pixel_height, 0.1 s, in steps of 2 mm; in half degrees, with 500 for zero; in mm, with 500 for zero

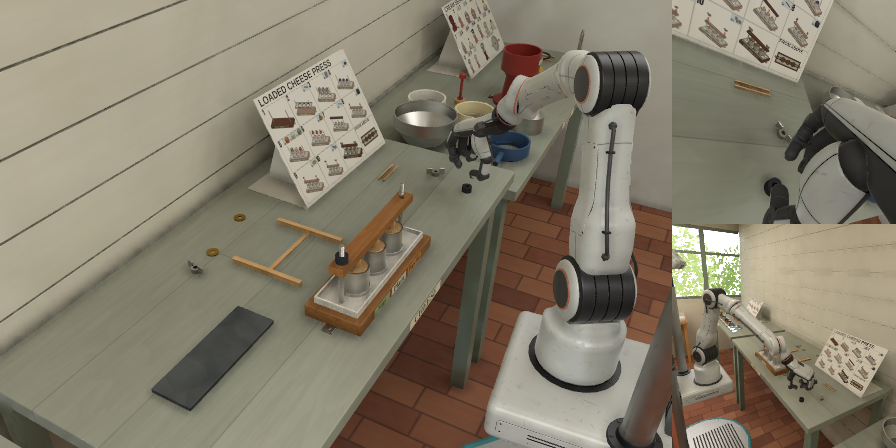R 336 871 1513, -2 100 0, -50 -1 86, 21, tips 24 37 155, 24 97 156, 8 62 105, -14 57 94, -30 56 84. Camera 1772, 0 56 83, 100 0 0

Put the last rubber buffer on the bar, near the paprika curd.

R467174442502503499501t500499500i500500500m500500500r500500499l500500500
